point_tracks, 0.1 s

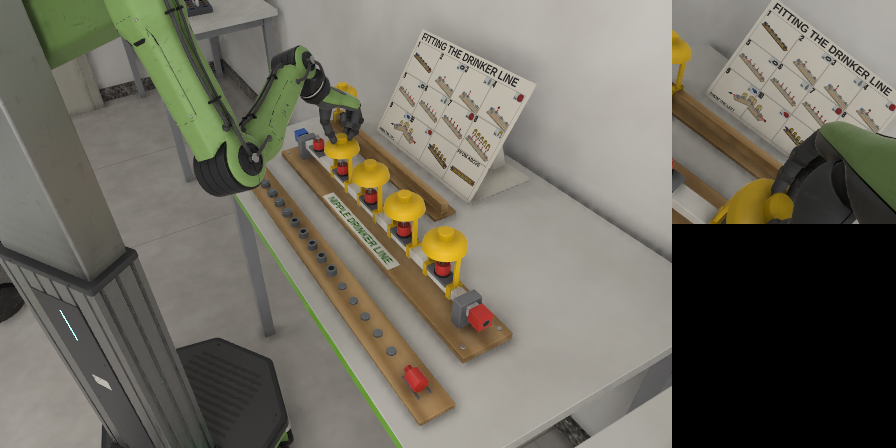R 11 -199 1203, 6 77 64, 85 -37 36, 20, tips 14 28 124, 23 63 125, 6 64 125, -10 43 56. Base. Camera 786, -7 -77 -63
0: (336.7, 84.6, 1.126)
1: (332.2, 137.1, 1.196)
2: (347.4, 131.6, 1.210)
3: (0.014, 0.028, 0.124)
4: (0.023, 0.063, 0.125)
5: (0.006, 0.064, 0.125)
6: (-0.010, 0.043, 0.056)
base: (0.000, 0.000, 0.000)

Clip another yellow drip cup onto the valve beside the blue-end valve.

0: (337.0, 86.4, 1.129)
1: (335.2, 137.7, 1.201)
2: (344.7, 134.2, 1.210)
3: (0.015, 0.043, 0.120)
4: (0.022, 0.056, 0.122)
5: (0.006, 0.058, 0.123)
